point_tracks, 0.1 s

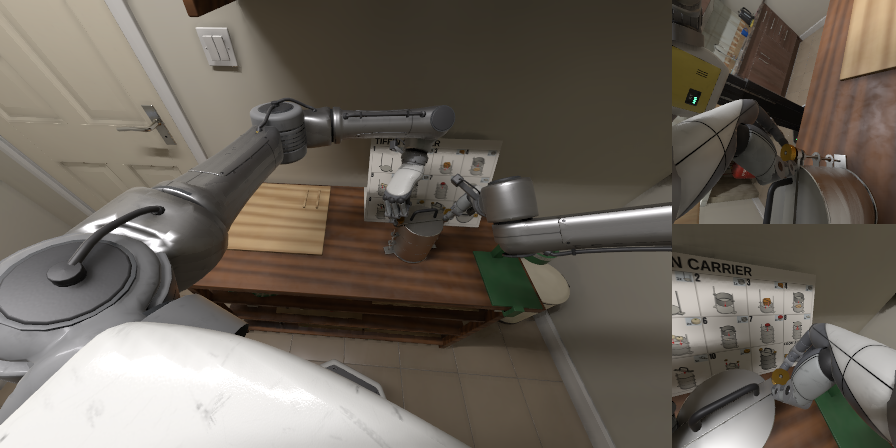R 331 -34 646, -25 41 88, 69 -56 46, 12, tips 15 30 134, 16 69 135, 7 49 68, -11 47 60. L 179 -19 633, 25 77 58, 69 -57 45, 13, tips 15 -30 134, 17 -70 135, 7 -48 70, -11 -46 62. Base. Head 25 51. Camera 660, 0 -63 -78
0: (484.4, 188.5, 0.540)
1: (447.2, 214.3, 0.638)
2: (452.3, 208.3, 0.653)
3: (0.015, 0.030, 0.134)
4: (0.016, 0.069, 0.135)
5: (0.007, 0.049, 0.068)
6: (-0.011, 0.047, 0.060)
10: (394.1, 178.6, 0.563)
11: (401.6, 213.2, 0.640)
12: (395.1, 219.6, 0.625)
13: (0.015, -0.030, 0.134)
14: (0.017, -0.070, 0.135)
15: (0.007, -0.048, 0.070)
16: (-0.011, -0.046, 0.062)
base: (0.000, 0.000, 0.000)
head: (0.440, 0.890)

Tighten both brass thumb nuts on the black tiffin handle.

0: (483.7, 188.2, 0.541)
1: (447.7, 212.8, 0.642)
2: (450.8, 209.1, 0.651)
3: (0.016, 0.041, 0.131)
4: (0.018, 0.058, 0.132)
10: (394.1, 178.6, 0.563)
11: (400.3, 214.4, 0.638)
12: (396.4, 218.3, 0.629)
13: (0.014, -0.035, 0.133)
14: (0.018, -0.065, 0.134)
15: (0.007, -0.048, 0.072)
16: (-0.011, -0.045, 0.064)
